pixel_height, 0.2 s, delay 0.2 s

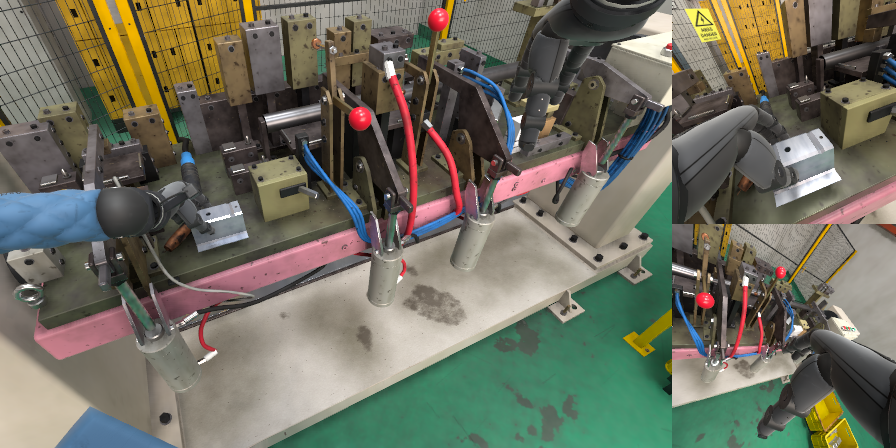R 222 195 385, 0 100 0, 34 0 94, 96, tips 17 -13 122, 29 106 123, 6 107 125, -18 107 121. L -258 484 515, 35 89 27, 42 11 -90, 41, tips 16 -19 124, 26 -76 124, 6 -77 124, -13 -40 62. Camera 553, 0 70 72, 100 0 0

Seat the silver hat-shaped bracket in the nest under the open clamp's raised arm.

R527112358500500500500 L193185151500500499485t506461486i498520495m500522493r500499496
